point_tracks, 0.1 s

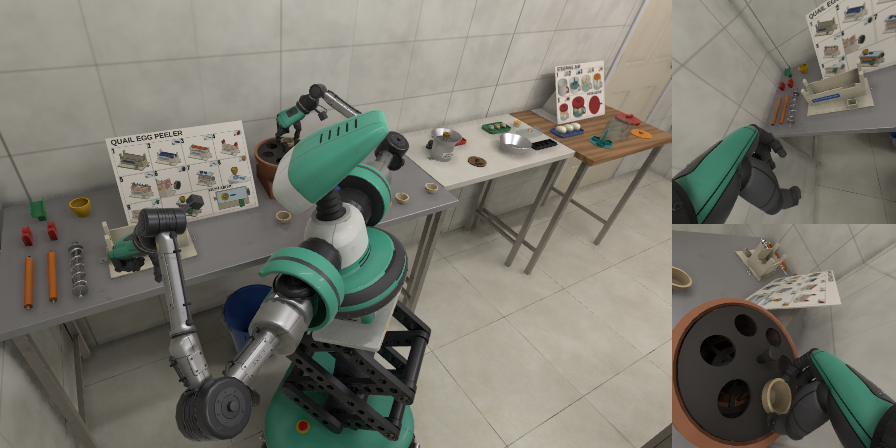R -187 -315 1573, -19 60 78, -90 22 -38, 30, tips 15 14 124, 15 72 125, 6 45 63, -10 43 56, -22 42 51. L -408 102 903, -8 77 63, 89 34 -30, 30, tips 15 -16 124, 15 -77 126, 7 -44 74, -10 -40 66, -21 -39 59. Base. Camera 920, 9 -77 -63
0: (288.5, 113.5, 1.480)
1: (291.6, 138.3, 1.582)
2: (279.0, 140.2, 1.563)
3: (0.015, 0.014, 0.124)
4: (0.015, 0.072, 0.125)
5: (0.006, 0.045, 0.063)
6: (-0.010, 0.043, 0.056)
7: (-0.022, 0.042, 0.051)
10: (133.6, 228.0, 0.827)
11: (154.6, 274.7, 0.896)
12: (137.3, 266.0, 0.911)
13: (0.015, -0.016, 0.124)
14: (0.015, -0.077, 0.126)
15: (0.007, -0.044, 0.074)
16: (-0.010, -0.040, 0.066)
17: (-0.021, -0.039, 0.059)
base: (0.000, 0.000, 0.000)

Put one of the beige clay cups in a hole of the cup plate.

0: (288.4, 113.5, 1.480)
1: (291.6, 138.3, 1.583)
2: (278.9, 140.2, 1.563)
3: (0.015, 0.013, 0.124)
4: (0.015, 0.073, 0.125)
6: (-0.011, 0.042, 0.056)
10: (133.5, 227.9, 0.827)
11: (154.6, 274.7, 0.896)
12: (137.2, 265.9, 0.911)
17: (-0.022, -0.039, 0.059)
